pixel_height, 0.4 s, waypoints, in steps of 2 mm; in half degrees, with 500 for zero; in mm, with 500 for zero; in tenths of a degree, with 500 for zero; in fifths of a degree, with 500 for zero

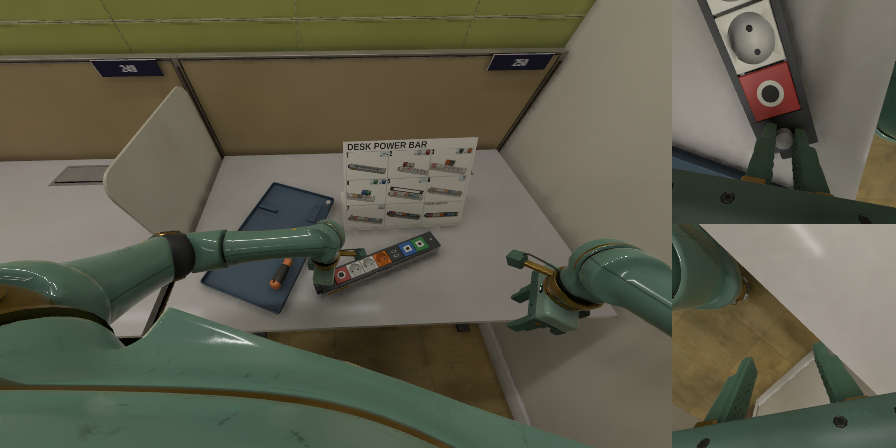R 389 501 129, 0 100 0, 52 0 86, 58. L -24 617 250, 1 100 0, -14 0 -99, 17. Base. Head 16 54. Camera 1425, 0 81 58, 100 0 0

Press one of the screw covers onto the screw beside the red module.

R516310461 L327277403500500500483 B500500500
